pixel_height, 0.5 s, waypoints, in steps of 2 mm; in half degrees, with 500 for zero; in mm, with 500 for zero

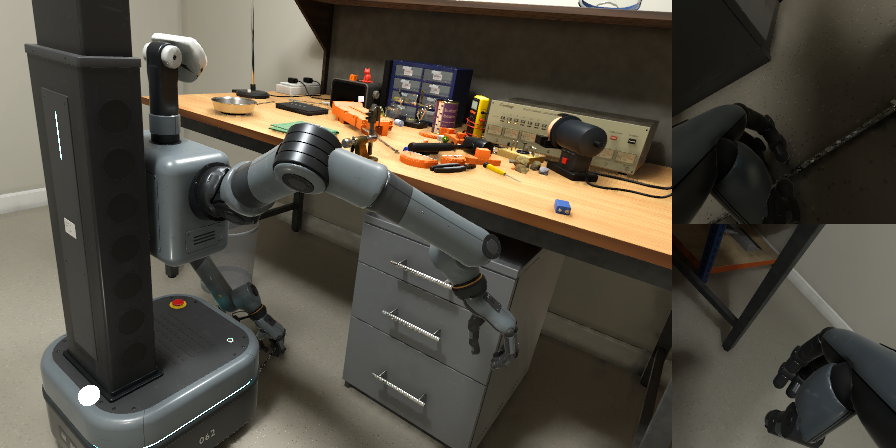R 359 559 764, -1 100 -1, 89 1 -45, 24, tips 17 27 123, 25 67 124, 6 67 125, -14 67 121. L -118 1033 1304, -1 100 0, -97 -1 23, 7, tips 17 -30 108, 25 -63 109, 6 -44 75, -13 -40 67. Camera 1044, 4 38 92, 99 -10 0

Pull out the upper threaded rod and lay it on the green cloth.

R486351243500500500499t500500500i500500500m500500500r500500500 L269356000500500500499t500500500i500500500m500500499r500500500
